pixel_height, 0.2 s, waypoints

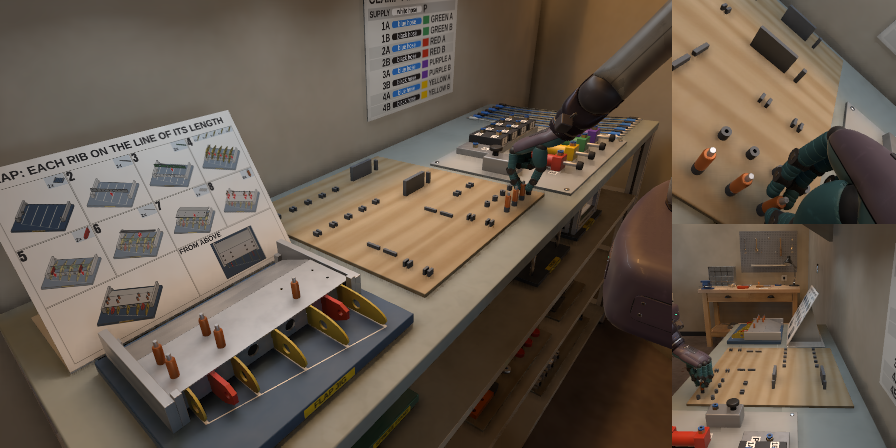R 395 398 916, 0 100 0, -73 0 68, 5, tips 15 36 125, 24 57 125, 6 55 126, -10 41 66, -22 39 60. Base. Camera 444, -3 46 89, 100 7 0

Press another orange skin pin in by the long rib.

R523184046499498500495t500507498i500498500m500497499r500500498l501500498 B500500500
